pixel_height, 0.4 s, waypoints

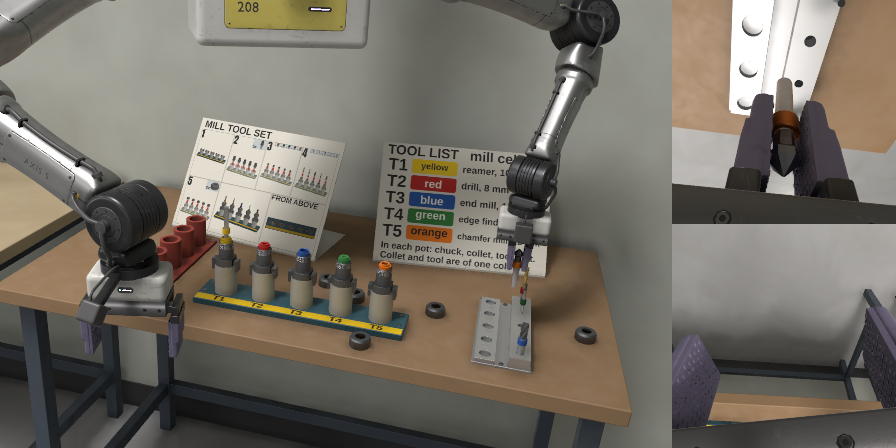R -230 496 781, 1 100 0, -100 1 -2, 94. L 391 567 1247, 0 100 0, 97 0 -25, 17. Base. Camera 736, 2 38 93, 100 -6 0

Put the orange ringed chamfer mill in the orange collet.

R134339240 L436237205500500500492 B500500500
